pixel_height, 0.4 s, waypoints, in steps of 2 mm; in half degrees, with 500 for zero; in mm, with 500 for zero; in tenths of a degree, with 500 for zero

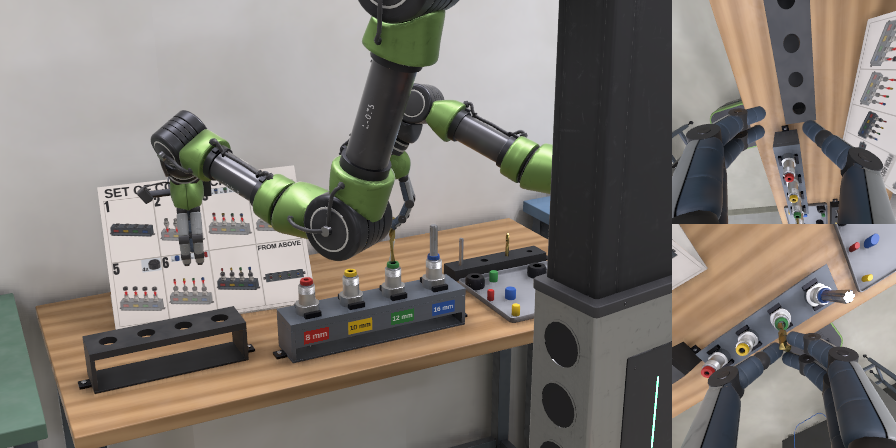R 84 633 1726, 7 100 3, 99 -7 -8, 1, tips 0 -10 145, 12 12 148, -12 5 145. L -277 633 1601, 1 100 0, -14 0 99, 41, tips 0 29 145, 12 -28 147, -12 -29 147. Base. Camera 1690, -1 35 94, 100 3 0

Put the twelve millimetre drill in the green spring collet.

R390223524501500499499t500504499i500489496m500501500 L192249528500500500501t500500500i500500500m500499500 B500500500
